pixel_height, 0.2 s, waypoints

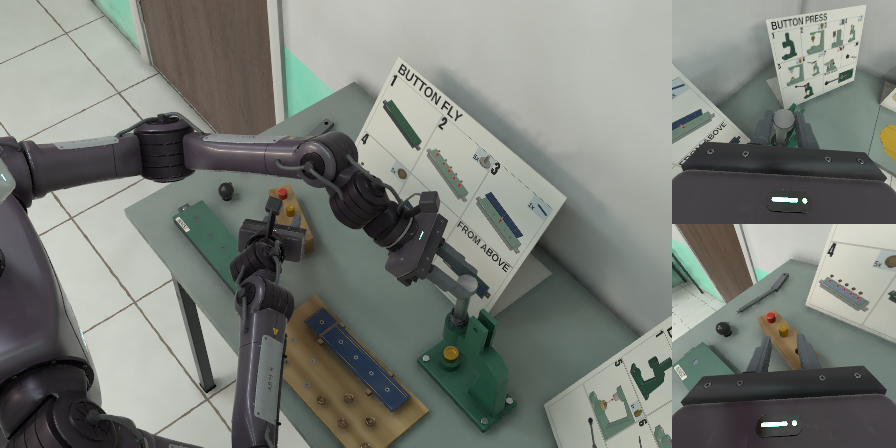R -91 1305 973, 17 51 84, 98 1 -20, 36. L 196 1117 719, 77 57 -30, -37 0 -93, 31. Base. Camera 1388, 0 80 59, 100 0 0

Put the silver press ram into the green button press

R283219084 L462282266500500500469
